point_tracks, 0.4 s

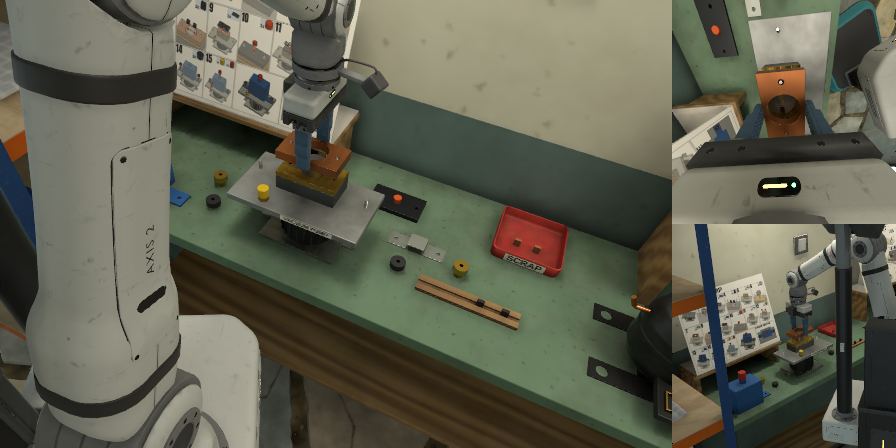R -35 -116 752, -8 68 73, -42 64 -64, 58. Base. Camera 648, 8 -68 -72
0: (316.1, 78.8, 0.665)
1: (323.4, 135.3, 0.777)
2: (300.8, 162.5, 0.727)
base: (0.000, 0.000, 0.000)

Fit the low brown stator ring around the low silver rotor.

0: (314.0, 77.9, 0.665)
1: (320.2, 136.2, 0.774)
2: (300.3, 159.8, 0.730)
